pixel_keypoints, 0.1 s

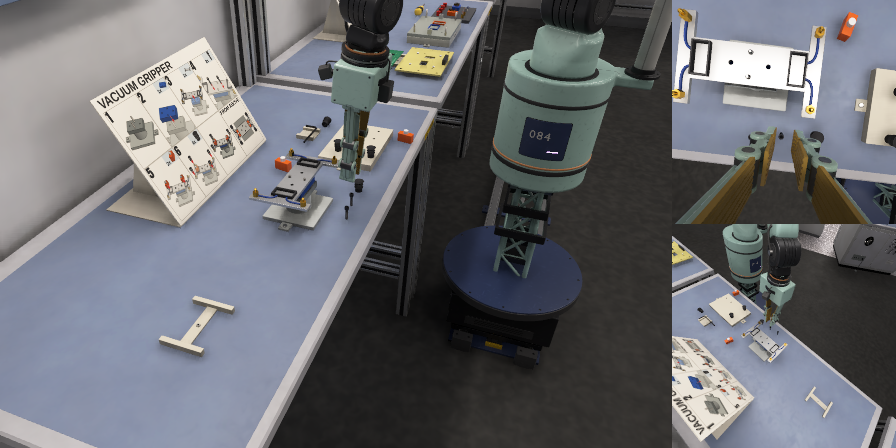R 32 -123 1156, -9 78 62, 36 -55 75, 24. Base. Camera 682, 0 -81 -59

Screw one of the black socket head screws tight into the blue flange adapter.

R517354513511437510518422510
